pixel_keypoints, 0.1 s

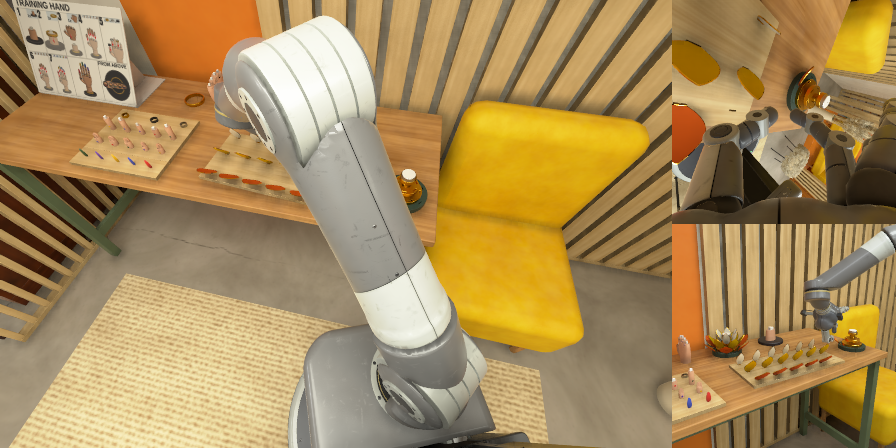R -3 -153 785, 70 31 65, 70 -49 -52, 15, tips 0 -20 176, 30 124 157, 0 18 178, -30 125 157. Base. Head -10 56. Camera 682, 0 -56 -83

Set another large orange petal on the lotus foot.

R447406458479434479489416479t500500500i500500500m500500500r500500500 B500500500 E499500
